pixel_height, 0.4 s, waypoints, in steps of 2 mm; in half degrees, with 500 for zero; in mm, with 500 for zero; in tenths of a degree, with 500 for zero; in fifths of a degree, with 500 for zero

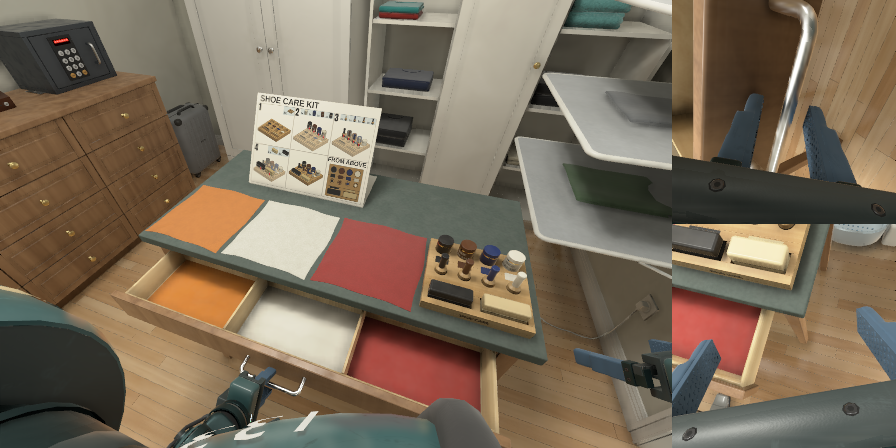R 410 415 185, -7 79 61, 99 0 11, 110. L -146 666 234, 25 66 70, -23 75 -62, 34. Base. Head 20 42. Camera 1429, 0 67 74, 100 0 0

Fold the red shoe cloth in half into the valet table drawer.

R623352507 L258389396499500500500 B500500500 E500500
